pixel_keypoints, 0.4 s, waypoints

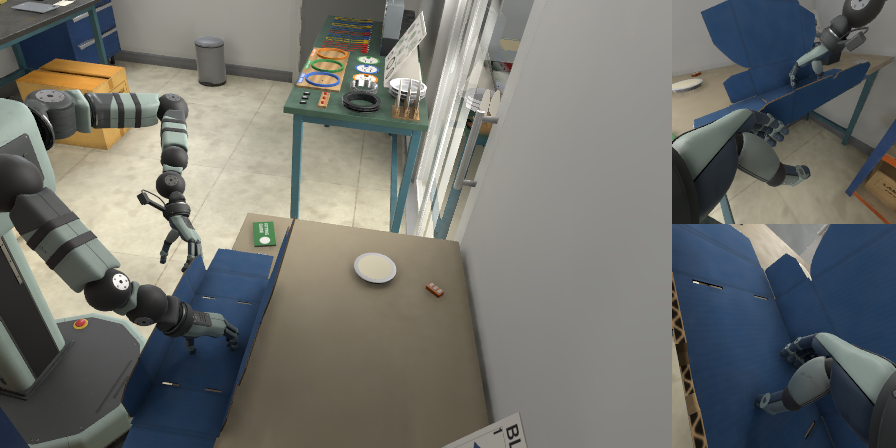R -259 250 924, -8 78 63, 91 -20 36, 60, tips 13 2 104, 18 76 105, 3 75 105, -11 76 102. L -387 96 1068, -33 94 -8, -92 -31 24, 50, tips 13 -8 104, 18 -71 105, 4 -70 105, -10 -71 102. Base. Camera 1628, 9 -78 -62

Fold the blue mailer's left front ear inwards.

R369626504354690502396672505t500498501i500500500m500507501r500500500 L376498495345561495372577494t500500500m500500500r500500500 B500500500
